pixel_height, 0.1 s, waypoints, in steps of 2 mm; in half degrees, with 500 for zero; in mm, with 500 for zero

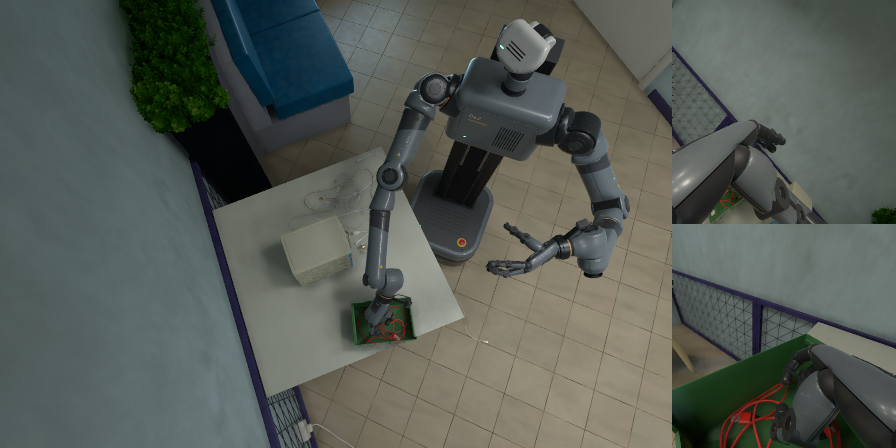R 48 1521 132, 25 89 -38, -82 -1 -57, 12, tips 17 26 109, 26 66 109, 6 44 73, -13 40 65. L 353 1061 301, -88 16 45, 46 -2 89, 96, tips 17 13 122, 29 -106 124, 6 -107 125, -18 -107 121. Camera 1585, -8 94 33, 100 8 0

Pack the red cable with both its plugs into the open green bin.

R382327033500500500502t500499499i500502500m500500502r500500501 L499245262
